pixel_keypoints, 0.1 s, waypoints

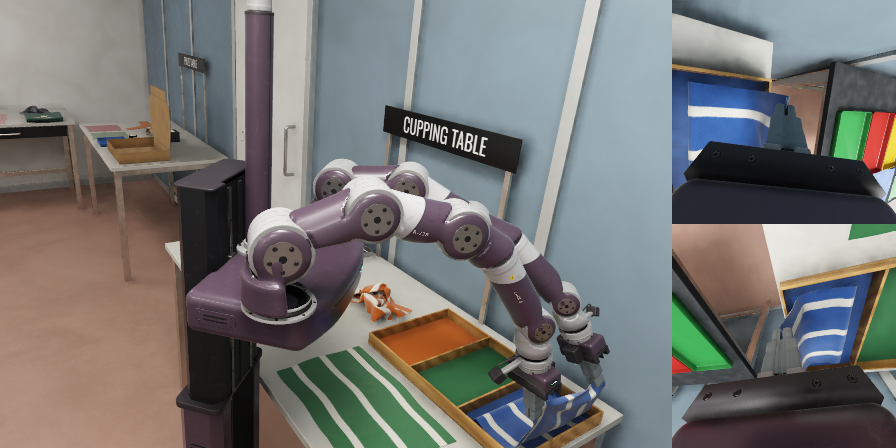R 416 394 1074, 15 91 39, -50 -27 82, 2. L 610 365 1200, 43 88 22, 45 1 -90, 3. Base. Camera 885, 6 -93 -36

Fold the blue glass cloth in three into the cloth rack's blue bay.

R694709500699782497689770502 L740666500763731498751726503 B500500500
